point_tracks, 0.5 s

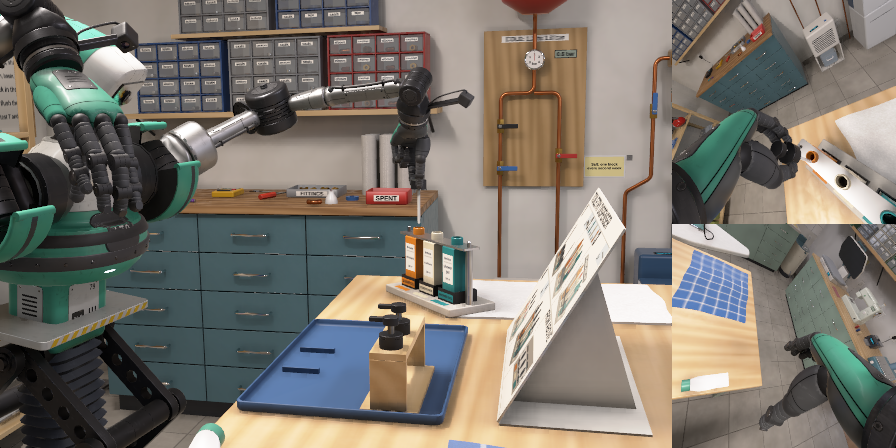R -243 -29 830, 3 99 16, 68 10 -73, 96, tips 15 -12 123, 21 106 124, 4 106 125, -13 107 122, -28 104 102. L 173 -91 1684, 2 99 15, 0 15 -99, 25, tips 15 -26 124, 24 -67 125, 6 -65 125, -10 -43 56, -22 -42 51. Camera 435, -2 -99 -16
0: (92.2, 77.6, 0.810)
1: (76.3, 190.9, 0.872)
2: (128.4, 199.4, 0.787)
3: (0.015, -0.012, 0.123)
4: (0.021, 0.106, 0.124)
5: (0.004, 0.106, 0.125)
6: (-0.013, 0.107, 0.122)
7: (-0.028, 0.104, 0.102)
10: (416.9, 122.5, 1.666)
11: (418.1, 180.9, 1.662)
12: (415.9, 178.8, 1.706)
13: (0.015, -0.026, 0.124)
14: (0.024, -0.067, 0.125)
15: (0.006, -0.065, 0.125)
16: (-0.010, -0.043, 0.056)
17: (-0.022, -0.042, 0.051)

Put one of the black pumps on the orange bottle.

0: (92.1, 78.1, 0.809)
1: (76.2, 191.5, 0.871)
2: (128.3, 200.1, 0.787)
10: (416.7, 124.0, 1.678)
11: (418.1, 181.7, 1.682)
12: (416.2, 180.2, 1.712)
13: (0.016, -0.043, 0.120)
14: (0.022, -0.057, 0.123)
15: (0.006, -0.057, 0.121)
17: (-0.021, -0.042, 0.051)
